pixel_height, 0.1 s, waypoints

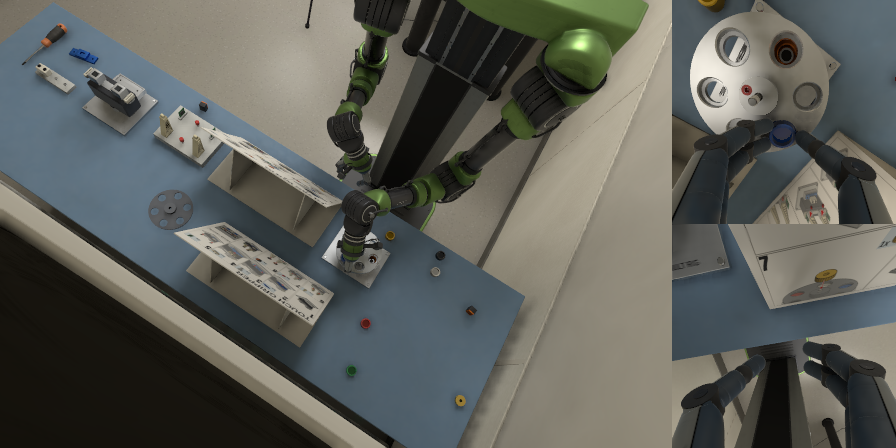R 190 1237 612, 0 100 0, -79 0 61, 41, tips 0 -29 146, 12 29 146, -12 29 146. L 170 1242 347, 0 100 0, -6 0 -100, 24, tips 0 21 146, 12 -20 146, -12 -21 146. Base. Camera 1328, 10 93 34, 99 -11 0

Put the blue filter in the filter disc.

R351176091500499501499t500499499i500499500m500499500 L346256087500501500509t500506500i500496500m500496500 B500501500
